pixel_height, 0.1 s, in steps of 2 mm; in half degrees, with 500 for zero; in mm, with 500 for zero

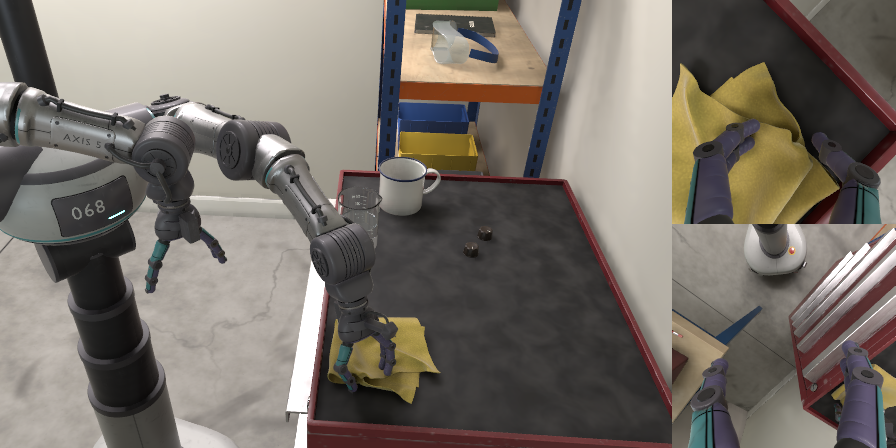R -189 483 586, 0 100 0, 76 0 65, 83, tips 0 -50 96, 8 49 97, -8 49 97. L 48 599 514, 21 93 -29, -81 0 -59, 42, tips 0 28 96, 8 -24 97, -8 -28 96. Camera 1573, 0 57 82, 100 -1 0

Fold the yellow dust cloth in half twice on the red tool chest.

R185268545 L367375487500500500507t500501500i500495500m500493500
